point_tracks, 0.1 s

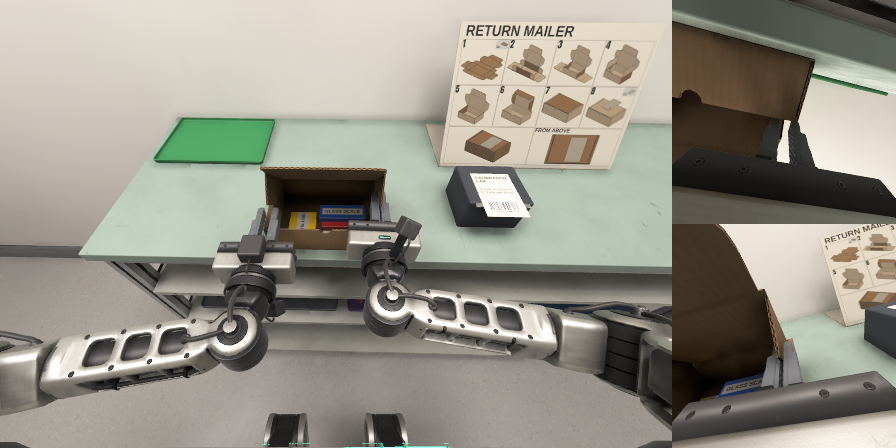R 78 -46 498, 4 -77 64, 100 5 -1, 2. L -118 -14 471, 1 -75 66, -100 0 1, 14. Base. Head 0 52. Camera 444, 0 -62 -78
0: (381.8, 252.8, 0.421)
1: (371.4, 198.0, 0.498)
2: (383.3, 198.6, 0.497)
10: (253.3, 275.6, 0.391)
11: (257.8, 215.2, 0.471)
12: (277.2, 215.3, 0.471)
base: (0.000, 0.000, 0.000)
head: (-0.002, 0.901)

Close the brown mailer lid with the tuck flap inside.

0: (381.4, 252.8, 0.421)
1: (371.4, 198.8, 0.500)
2: (382.2, 199.4, 0.500)
10: (218.6, 257.0, 0.372)
11: (233.2, 201.8, 0.459)
12: (253.1, 208.1, 0.467)
base: (0.000, 0.000, -0.001)
head: (0.000, 0.900)
